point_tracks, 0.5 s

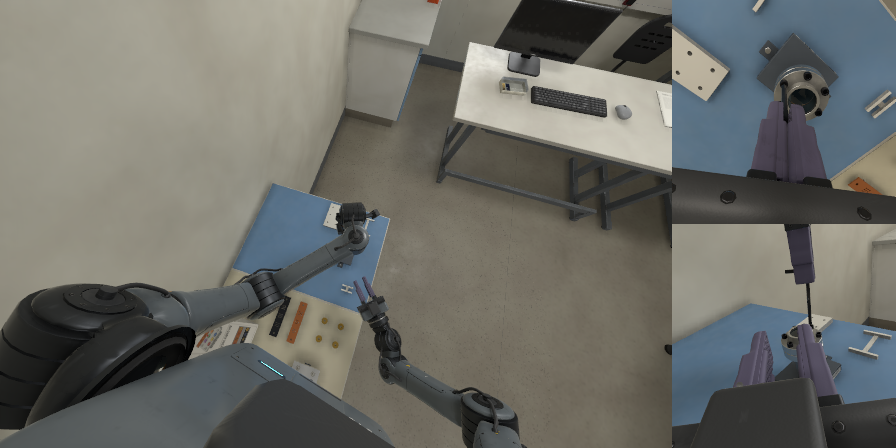R 88 209 808, -40 -86 30, 91 -38 13, 24. L 49 41 856, 0 33 94, 21 92 -32, 4. Base. Camera 1013, 0 -33 -94
0: (374.6, 313.8, 0.772)
1: (353.9, 283.5, 0.805)
2: (364.8, 278.5, 0.811)
10: (349.7, 223.4, 0.742)
11: (348.6, 236.7, 0.852)
12: (347.1, 230.7, 0.859)
base: (0.000, 0.000, 0.000)

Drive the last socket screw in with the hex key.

0: (374.7, 313.7, 0.772)
1: (353.9, 283.5, 0.805)
2: (364.8, 278.4, 0.811)
10: (349.5, 223.8, 0.747)
11: (349.4, 235.9, 0.858)
12: (346.1, 232.0, 0.863)
